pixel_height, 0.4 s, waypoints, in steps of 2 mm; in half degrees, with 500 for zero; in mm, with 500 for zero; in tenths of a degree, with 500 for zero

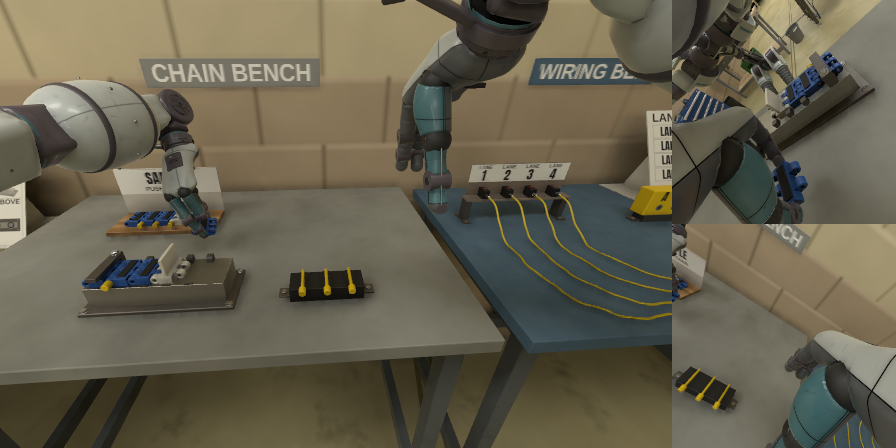R 112 136 372, 0 100 0, -3 0 100, 119, tips 21 -14 152, 30 130 154, 6 130 155. L -305 327 591, 26 96 8, -28 -1 96, 33, tips 22 -21 153, 22 -94 154, 9 -54 86. Base. Camera 1248, 0 49 87, 100 0 0

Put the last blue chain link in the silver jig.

R419175557500500500500t500500500 L196202490500455499485t501486498i502513498m500500494 B500500500
